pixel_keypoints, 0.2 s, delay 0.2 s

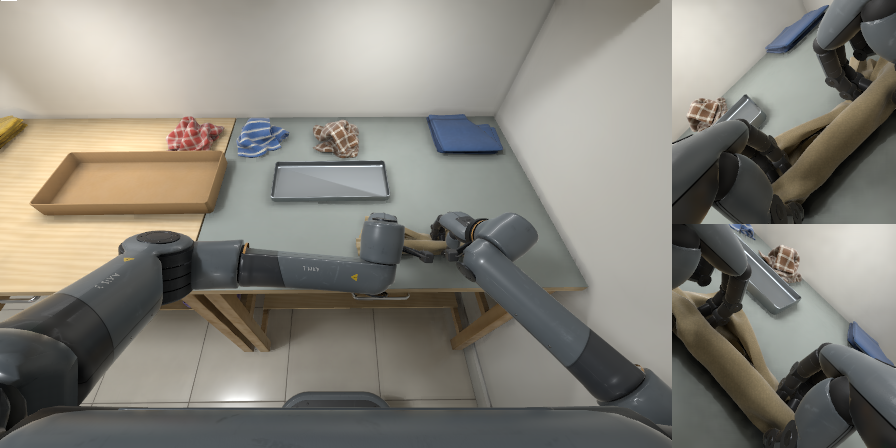R 264 51 715, 0 56 83, -19 -81 55, 24, tips 17 23 123, 25 65 124, 6 62 124, -13 40 62. L 116 53 715, 0 56 83, -19 81 -55, 28, tips 17 -26 123, 26 -71 125, 6 -69 124, -13 -41 61. Base. Head 0 54. Camera 629, 0 -58 -81

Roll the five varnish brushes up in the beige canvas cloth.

R620487502606538504600520499t500500500i500496499m500499501r500501499 L553489502544540504546520499t500499500i500503499m500499500r500501502 B500500500
